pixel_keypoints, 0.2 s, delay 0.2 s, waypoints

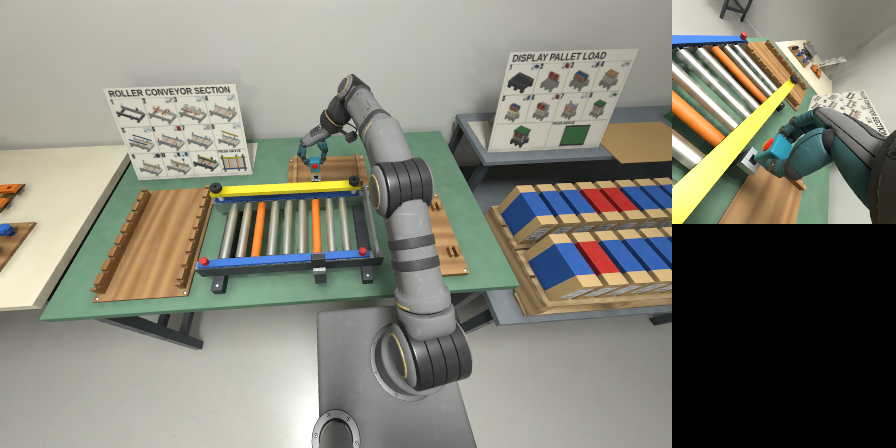R -63 -185 719, 0 57 82, -100 5 -4, 25, tips 13 20 104, 21 57 106, 5 58 105. Base. Camera 1466, 0 -57 -82

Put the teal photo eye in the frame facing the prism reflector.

R474356513483409511473410512t501516496i499491498m500492497 B500499500
